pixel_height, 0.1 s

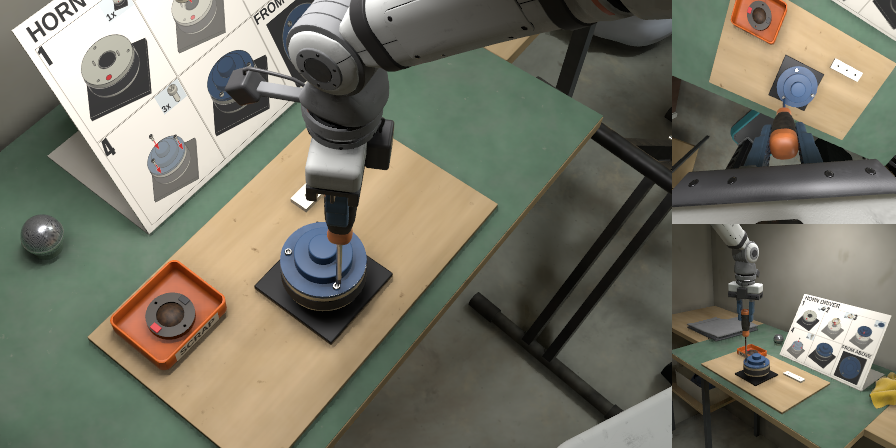R 9 764 514, 0 100 0, 15 0 99, 29. Camera 1014, 1 84 54, 100 -1 0

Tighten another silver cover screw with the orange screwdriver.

R339197252500443500471
